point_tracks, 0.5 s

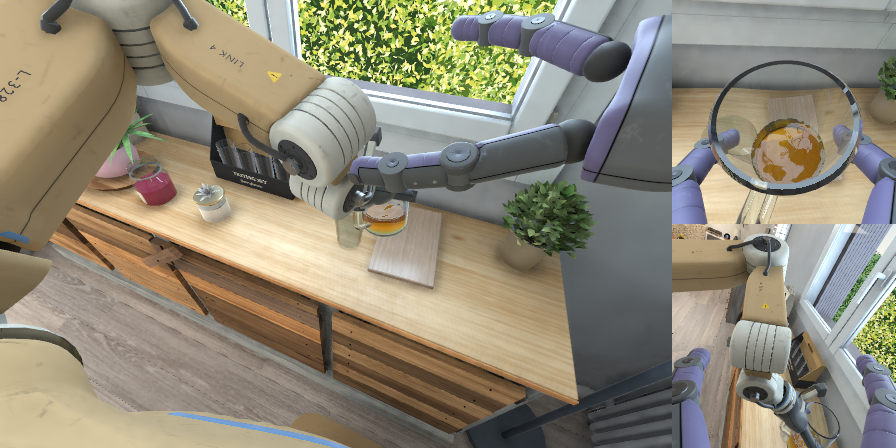R 62 -91 194, -75 -32 58, 54 -79 28, 126, tips 0 -74 146, 0 74 147. L 88 -65 529, 41 -8 91, 89 24 -38, 86, tips 0 53 146, 0 -49 147. Camera 591, 0 -69 -73
0: (680.4, 103.3, 0.125)
1: (371.8, 169.5, 0.173)
2: (469.3, 27.3, 0.214)
3: (0.000, -0.074, 0.146)
4: (0.000, 0.074, 0.147)
10: (361.2, 185.7, 0.420)
11: (409.6, 194.1, 0.509)
12: (355.7, 182.9, 0.549)
13: (0.000, 0.053, 0.146)
14: (0.000, -0.049, 0.147)

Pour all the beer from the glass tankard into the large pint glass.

0: (680.7, 103.5, 0.124)
1: (371.7, 169.7, 0.173)
2: (469.3, 27.0, 0.214)
10: (383.8, 219.0, 0.484)
11: (425.2, 223.2, 0.567)
12: (383.8, 210.9, 0.609)
13: (0.000, 0.024, 0.143)
14: (0.000, -0.005, 0.137)
